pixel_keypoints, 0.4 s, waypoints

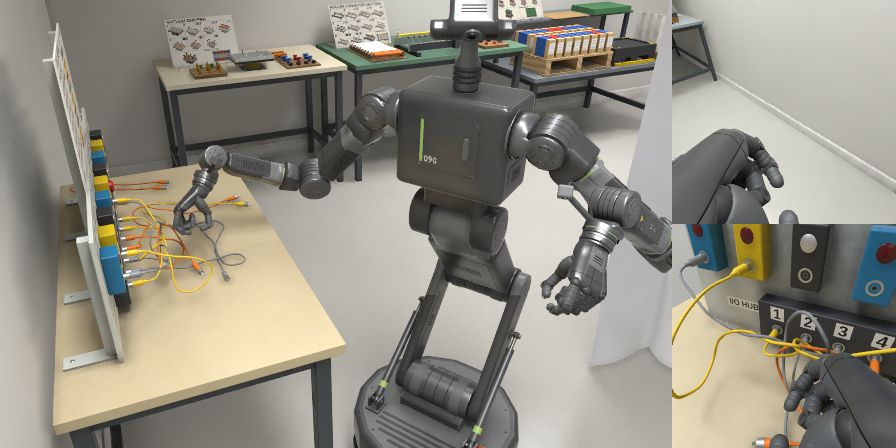R -374 30 1570, 29 96 -4, -88 25 -41, 12, tips 18 28 107, 18 66 108, 6 44 74, -10 40 66, -21 39 59. L 379 147 1060, -55 71 44, 10 -47 88, 11, tips 17 -28 107, 17 -66 108, 7 -43 74, -10 -41 66, -21 -40 59. Base. Camera 880, -2 -88 -48

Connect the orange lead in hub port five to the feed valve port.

R337493508359551515351555514t500500501i501500500m500500500r500500500l500500500 L754552500704611502708629497t501501500i500500500m500500500r500500501l500500499 B500500500
